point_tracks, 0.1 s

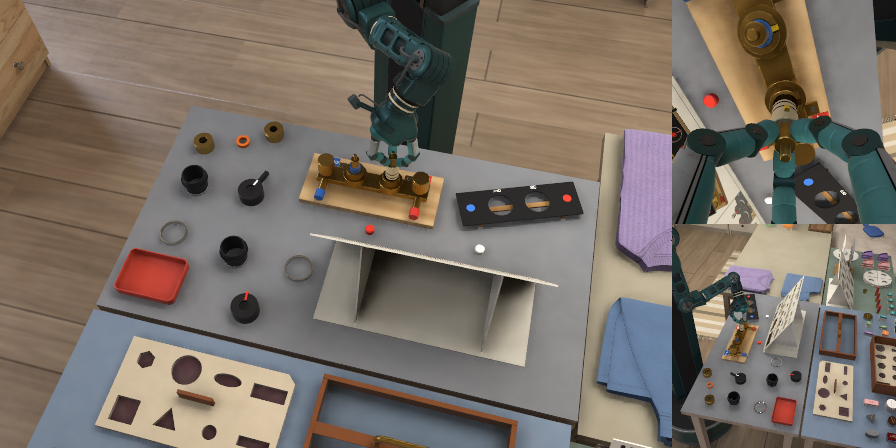R 117 -137 1480, 4 52 85, 89 -40 21, 13, tips 0 -13 152, 13 8 152, -13 8 152. Base. Camera 1321, -3 -52 -85
0: (393.3, 118.9, 1.378)
1: (384.4, 159.6, 1.477)
2: (398.3, 153.5, 1.484)
3: (0.000, -0.013, 0.152)
4: (0.013, 0.008, 0.152)
5: (-0.013, 0.008, 0.152)
base: (0.000, 0.000, 0.000)

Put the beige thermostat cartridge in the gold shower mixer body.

0: (393.0, 118.4, 1.378)
1: (386.9, 158.0, 1.478)
2: (395.5, 154.2, 1.482)
3: (0.000, -0.006, 0.149)
4: (0.003, 0.002, 0.147)
5: (-0.004, 0.002, 0.147)
